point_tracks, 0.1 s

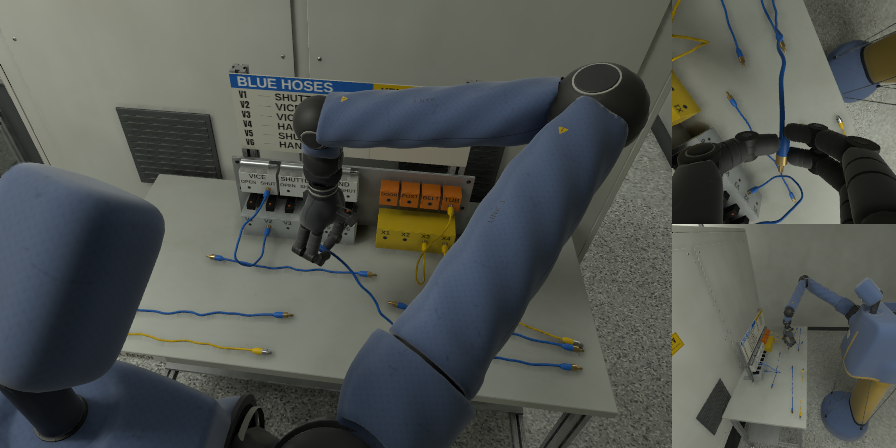R -28 62 1140, -1 71 70, -63 54 -56, 5, tips 0 -16 158, 15 9 160, -15 14 160. Base. Camera 1073, 0 -71 -71
0: (322.3, 211.7, 1.056)
1: (326.3, 247.7, 1.147)
2: (319.0, 254.1, 1.133)
3: (0.000, -0.016, 0.158)
4: (0.015, 0.009, 0.160)
5: (-0.015, 0.014, 0.160)
base: (0.000, 0.000, 0.000)

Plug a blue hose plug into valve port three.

0: (316.6, 203.4, 1.092)
1: (321.2, 240.1, 1.180)
2: (314.0, 243.7, 1.172)
3: (0.000, 0.002, 0.147)
4: (0.015, -0.007, 0.151)
5: (-0.015, -0.001, 0.151)
